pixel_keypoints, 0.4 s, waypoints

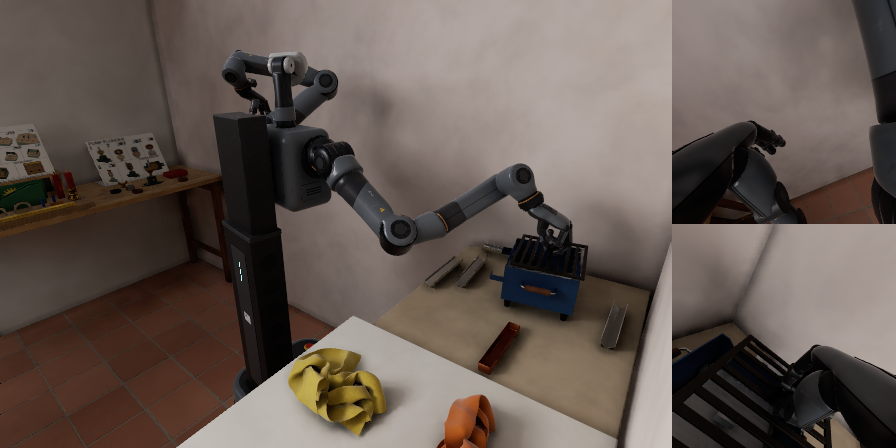R 594 66 1063, 8 93 37, 84 13 -52, 2, tips 17 39 123, 24 57 125, 6 57 124, -14 42 57. L -307 -416 1569, 3 92 38, -49 34 -80, 96, tips 17 13 122, 29 -106 123, 6 -107 125, -18 -107 121. Base. Camera 1424, -4 -93 -37

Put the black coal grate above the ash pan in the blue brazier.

R712469542705527539710528543t506533483i499482492m500484491r500499500 L421300500415349500433344500t500500500 B500500500
